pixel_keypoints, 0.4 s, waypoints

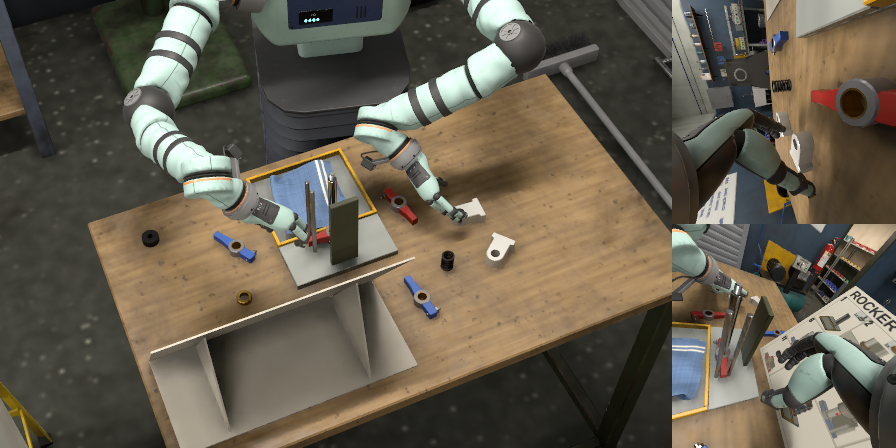R -87 15 1753, 11 40 91, 93 29 -24, 43, tips 13 11 105, 18 67 105, 3 67 105. L 215 -45 1932, 70 30 65, -27 -73 63, 76, tips 13 6 104, 18 -83 106, 4 -83 105. Base. Camera 1549, -1 -61 -79

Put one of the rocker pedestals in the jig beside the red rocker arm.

R437467500433504500464519500t500499500m500500500 L585445512618450510635499514t500494500i500499499m500503500 B500500500
